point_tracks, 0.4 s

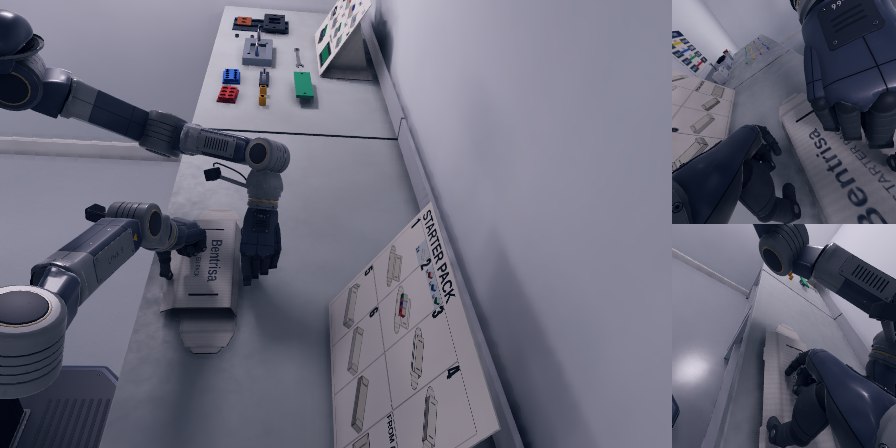R -310 74 1071, -8 73 68, 31 -63 71, 42, tips 14 9 120, 15 89 123, 6 44 75, -10 40 66, -22 39 60. L -178 98 1084, -21 77 60, -10 -62 77, 26, tips 16 -18 107, 16 -75 108, 7 -43 75, -10 -40 67, -22 -39 60. Base. Camera 1634, 10 -78 -61
0: (170.2, 215.4, 0.989)
1: (169.6, 271.4, 1.048)
2: (185.9, 250.0, 1.093)
3: (0.014, 0.009, 0.120)
4: (0.015, 0.089, 0.123)
5: (0.006, 0.044, 0.075)
6: (-0.010, 0.040, 0.066)
7: (-0.022, 0.039, 0.060)
10: (252.8, 225.7, 1.013)
11: (246.2, 264.1, 1.102)
12: (245.5, 280.2, 1.067)
13: (0.016, -0.018, 0.107)
14: (0.016, -0.075, 0.108)
15: (0.007, -0.043, 0.075)
16: (-0.010, -0.040, 0.067)
17: (-0.022, -0.039, 0.060)
base: (0.000, 0.000, 0.000)

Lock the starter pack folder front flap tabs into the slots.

0: (170.6, 218.0, 0.992)
1: (172.3, 271.1, 1.057)
2: (184.4, 255.0, 1.090)
3: (0.011, 0.011, 0.120)
4: (0.017, 0.083, 0.122)
5: (0.006, 0.043, 0.075)
7: (-0.021, 0.039, 0.060)
10: (246.9, 231.8, 1.023)
11: (241.1, 269.6, 1.112)
12: (240.2, 285.6, 1.076)
13: (0.017, -0.019, 0.107)
15: (0.006, -0.044, 0.075)
16: (-0.010, -0.040, 0.066)
